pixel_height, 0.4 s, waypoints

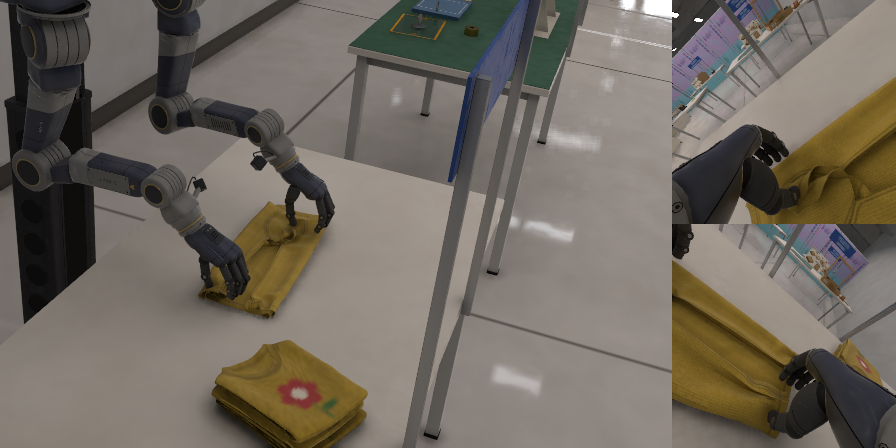R -117 1022 1480, 6 100 -3, 95 -7 -30, 44, tips 15 17 124, 21 76 125, 4 77 125, -13 77 122, -27 79 109. L 42 1011 1737, 4 100 -3, -95 5 31, 44, tips 15 -17 124, 21 -76 125, 4 -77 125, -13 -77 122, -27 -79 109. Base. Camera 1051, 5 50 86, 99 -11 0

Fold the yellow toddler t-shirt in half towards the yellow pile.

R245287037495500486499t500499500i500500500m500500500r500500500l500500500 L330226045496500486499t500501500i500500500m500500500l499501500 B500500500
